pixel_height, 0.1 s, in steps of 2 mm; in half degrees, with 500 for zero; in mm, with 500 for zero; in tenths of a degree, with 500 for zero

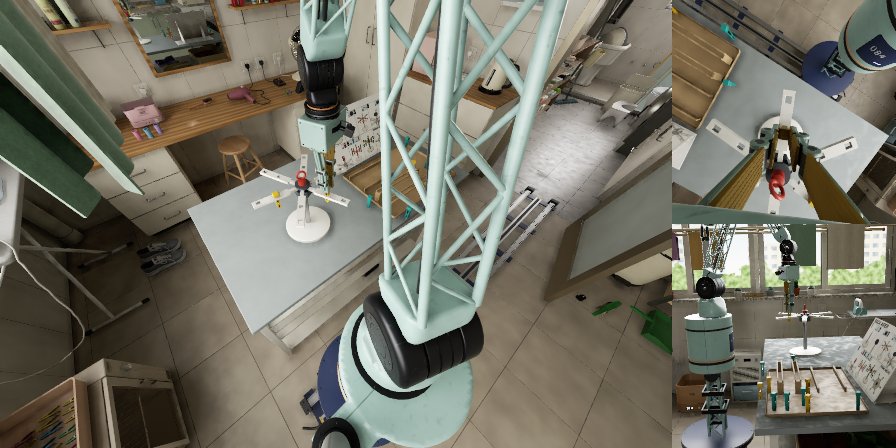R -31 515 572, 1 100 -1, -46 0 -89, 19. Base. Camera 1643, 0 79 61, 100 0 0

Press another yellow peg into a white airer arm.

R326186556501500500481 B500500500
